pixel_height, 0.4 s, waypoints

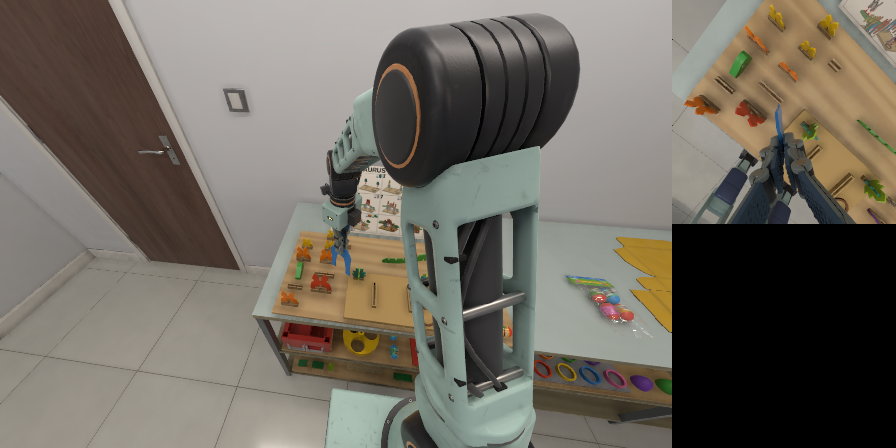R 16 520 455, 0 100 1, 65 -1 76, 3. Base. Camera 735, 0 68 73, 100 0 0

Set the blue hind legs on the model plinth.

R361251229499557500497 B500500500
